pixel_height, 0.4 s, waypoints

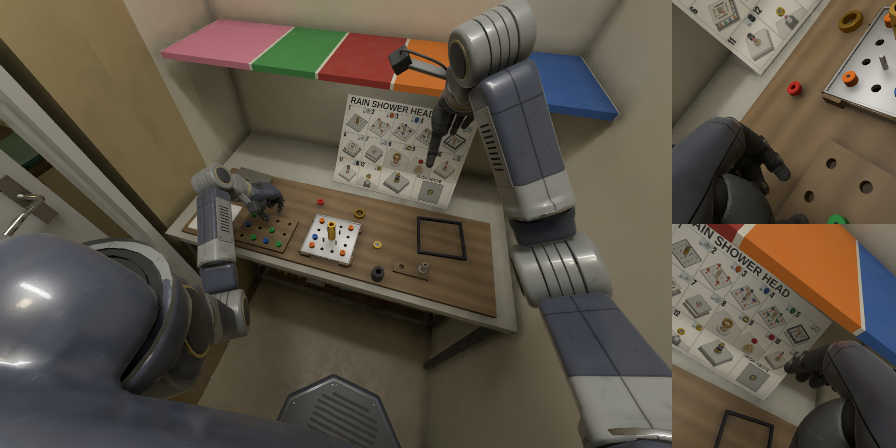R 201 317 445, 0 100 0, 39 0 92, 96, tips 15 -12 123, 21 106 124, 4 106 125, -13 107 122, -28 104 102. L -197 621 514, 1 100 0, -67 0 -75, 19, tips 15 -23 124, 15 -71 126, 6 -44 74, -10 -40 66, -21 -39 59. Camera 689, 0 80 61, 100 0 0

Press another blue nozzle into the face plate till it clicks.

R435143372 L265210067501530501499t500500500i500500500m500500500r500500500l501500500
